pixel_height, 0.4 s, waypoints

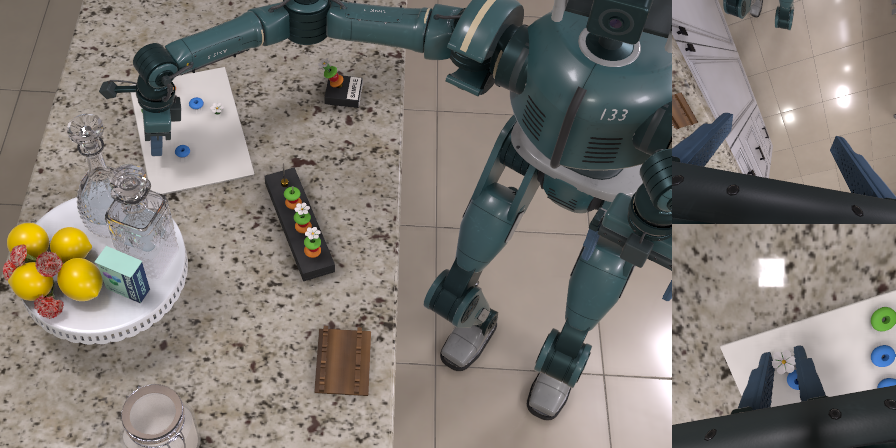R -336 1474 1193, -14 99 -2, -17 0 99, 24. L 410 1173 726, 0 100 0, 84 0 -54, 110. Base. Camera 1526, 0 83 56, 100 0 0

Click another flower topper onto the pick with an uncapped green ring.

R208141125500474500489
